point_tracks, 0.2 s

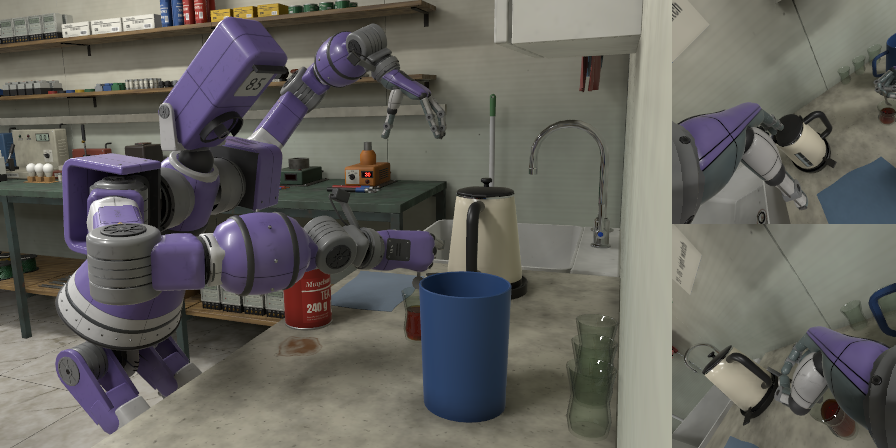R 148 42 1077, 31 12 94, 95 3 -31, 0, tips 18 37 106, 19 53 108, 6 45 64, -10 42 58. L 162 -195 1320, 4 98 20, -91 -5 42, 96, tips 15 12 123, 21 -106 124, 4 -106 125, -13 -107 122. Camera 415, -4 -98 -20
0: (405.9, 240.7, 0.963)
1: (413.8, 246.6, 1.080)
2: (425.1, 247.0, 1.074)
3: (0.018, 0.037, 0.106)
4: (0.019, 0.053, 0.108)
5: (0.006, 0.045, 0.064)
6: (-0.010, 0.042, 0.058)
10: (409.8, 74.9, 1.296)
11: (385.1, 132.5, 1.344)
12: (436.9, 131.9, 1.296)
13: (0.015, 0.012, 0.123)
14: (0.021, -0.106, 0.124)
15: (0.004, -0.106, 0.125)
16: (-0.013, -0.107, 0.122)

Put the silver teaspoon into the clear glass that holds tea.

0: (407.0, 251.5, 0.965)
1: (414.8, 256.1, 1.081)
2: (426.1, 256.6, 1.075)
3: (0.018, 0.040, 0.105)
4: (0.020, 0.050, 0.105)
10: (409.8, 74.8, 1.296)
11: (385.1, 132.5, 1.344)
12: (436.9, 131.8, 1.295)
